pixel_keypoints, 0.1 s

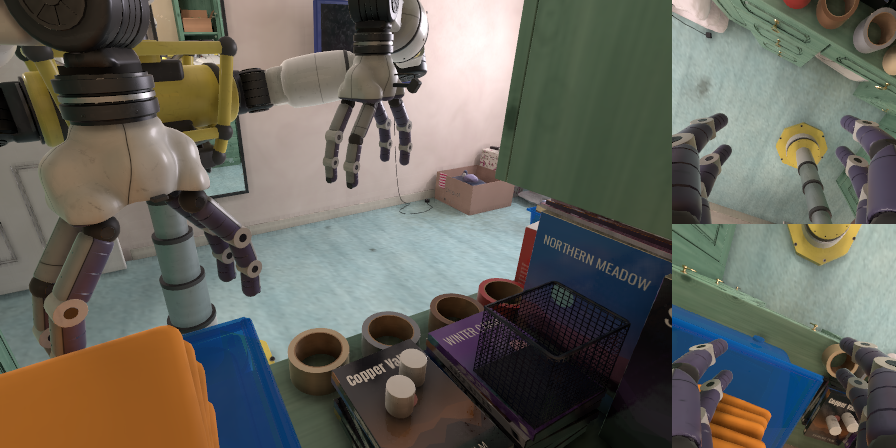R -212 110 463, 2 91 42, 65 -34 68, 187, tips 30 -107 235, 29 106 235, -29 106 235, -29 -106 235. L 82 -142 876, 2 91 42, -65 33 -69, 188, tips 29 107 235, 29 -107 235, -29 -107 235, -29 107 235. Camera 482, -2 -91 -42

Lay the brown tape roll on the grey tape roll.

R313478506252676503396560504t500506499i500490499m500490499r500510499 L540341480514436481559407479t500494500i500511500m500511500r500489500
